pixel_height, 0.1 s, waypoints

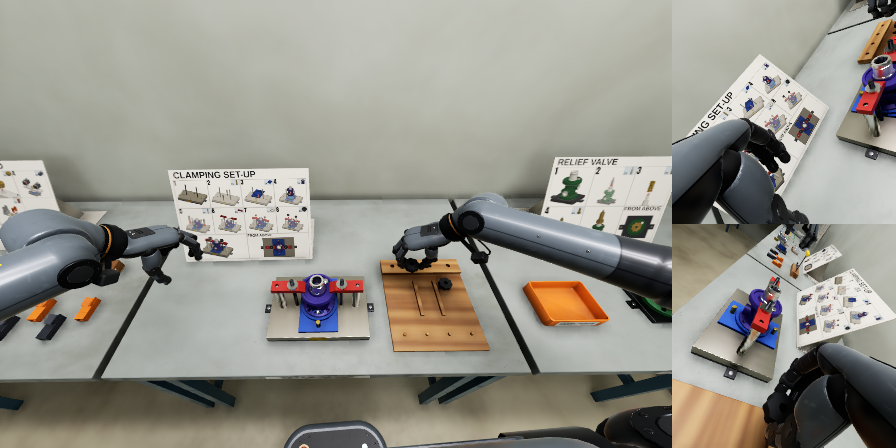R 200 543 366, 3 100 -2, -96 3 27, 29, tips 16 24 123, 26 70 125, 6 68 124, -14 42 56. L -346 465 308, 0 100 0, -47 0 -88, 57, tips 17 -10 124, 27 -84 125, 6 -84 125, -13 -40 67. Base. Head -4 47. Camera 688, 0 73 68, 100 0 0

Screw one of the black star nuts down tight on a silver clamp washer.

R392260170496442497486t502521494i499485496m500491497r500499500 L179265222500500500499t500501500i500500500m500499500r500500500 B500500500 E495501
